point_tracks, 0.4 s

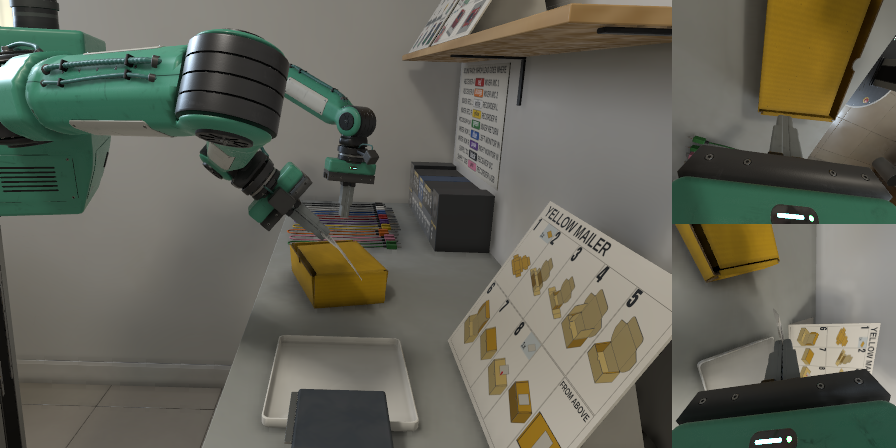R -26 12 993, 72 62 30, 67 -74 -8, 0. L 19 -30 1329, -13 97 23, -96 -6 -28, 0. Base. Camera 457, 3 -97 -25
0: (267.9, 185.8, 0.958)
1: (316.1, 234.2, 0.994)
2: (323.8, 225.7, 0.992)
10: (350.1, 159.6, 1.302)
11: (339.0, 210.1, 1.326)
12: (347.2, 210.7, 1.332)
base: (0.000, 0.000, 0.000)

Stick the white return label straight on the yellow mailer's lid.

0: (276.4, 181.1, 1.075)
1: (319.8, 222.7, 1.116)
2: (326.4, 214.8, 1.115)
10: (351.4, 162.6, 1.298)
11: (340.3, 213.2, 1.322)
12: (348.5, 213.8, 1.328)
